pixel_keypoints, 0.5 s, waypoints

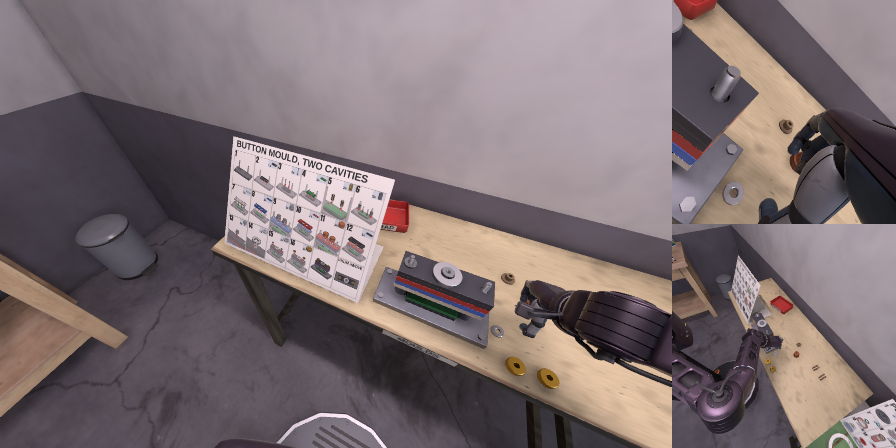R 360 173 477, 0 70 72, 43 -65 63, 31, tips 13 9 95, 13 67 92, 5 37 62, -8 34 55, -18 33 50. Base. Camera 560, 0 -69 -72

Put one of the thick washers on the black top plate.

R697617631664668618665642600t500507495i501493498m500499501r500500500l500499501 B500500500
